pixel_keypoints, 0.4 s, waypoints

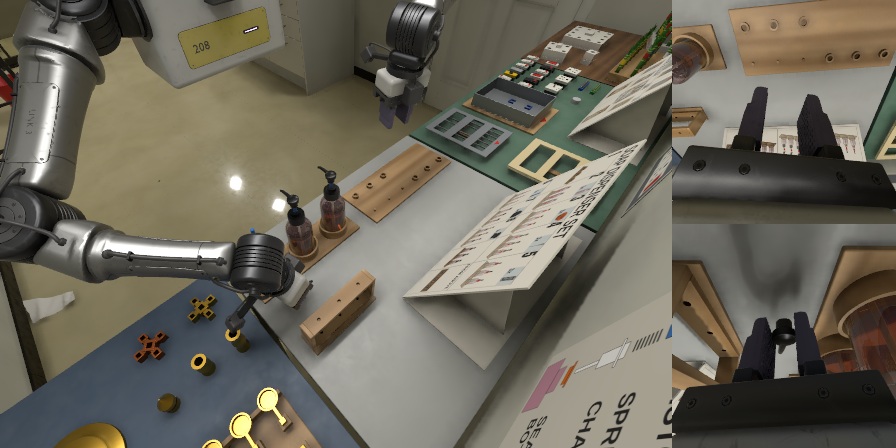R -83 135 612, 19 43 88, -82 -42 39, 22. L 127 -232 664, -3 58 81, 88 -37 29, 32. Base. Camera 608, -3 -63 -78

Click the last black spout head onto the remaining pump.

R419501303448544356437541336 L569256500567335500547344500 B500500500
